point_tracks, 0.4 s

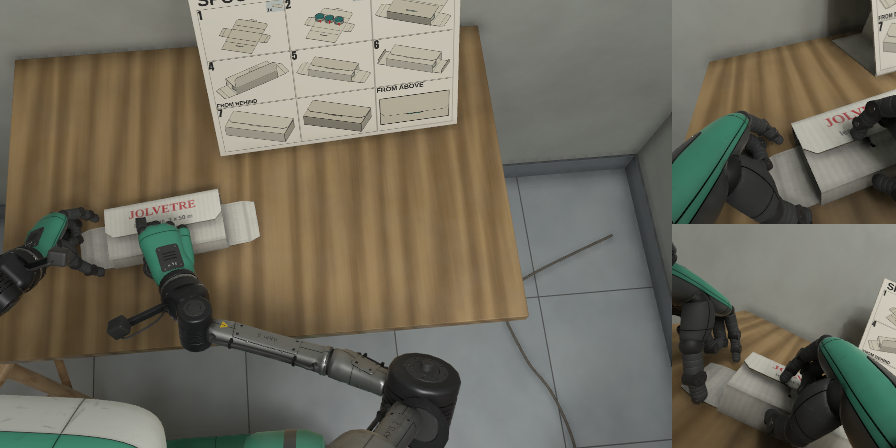R -308 33 1259, -40 -6 92, -18 -97 -14, 21, tips 16 21 123, 15 71 124, 7 44 68, -10 41 60, -22 40 54. L -397 33 1285, 46 22 86, 20 92 -34, 55, tips 15 1 125, 15 -94 126, 6 -43 74, -10 -40 66, -21 -39 59. Base. Camera 1241, 0 -35 -94
0: (158.3, 249.7, 1.149)
1: (147.0, 255.6, 1.262)
2: (141.4, 230.8, 1.256)
3: (0.016, 0.021, 0.123)
4: (0.015, 0.071, 0.124)
5: (0.007, 0.044, 0.068)
6: (-0.010, 0.041, 0.060)
7: (-0.022, 0.040, 0.054)
10: (36.5, 227.0, 1.182)
11: (96.0, 264.1, 1.272)
12: (91.6, 222.2, 1.298)
13: (0.015, 0.001, 0.125)
14: (0.015, -0.094, 0.126)
15: (0.006, -0.043, 0.074)
16: (-0.010, -0.040, 0.066)
17: (-0.021, -0.039, 0.059)
base: (0.000, 0.000, 0.000)

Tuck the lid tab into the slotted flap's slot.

0: (158.4, 249.5, 1.150)
1: (147.0, 255.3, 1.263)
2: (141.6, 231.3, 1.257)
3: (0.016, 0.022, 0.123)
4: (0.015, 0.069, 0.124)
6: (-0.010, 0.042, 0.060)
7: (-0.021, 0.040, 0.054)
10: (38.0, 224.2, 1.176)
11: (98.0, 264.1, 1.265)
12: (93.0, 217.1, 1.294)
13: (0.015, 0.007, 0.125)
14: (0.015, -0.100, 0.126)
17: (-0.021, -0.039, 0.060)
